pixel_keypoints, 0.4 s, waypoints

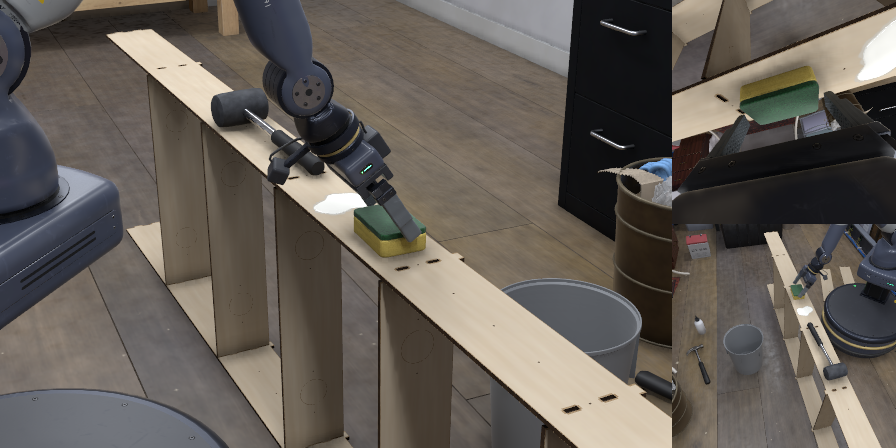R 69 -15 1351, 51 68 53, -38 -37 84, 110. Camera 1078, -1 -91 -41

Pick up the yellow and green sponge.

R505405506574531506531475505
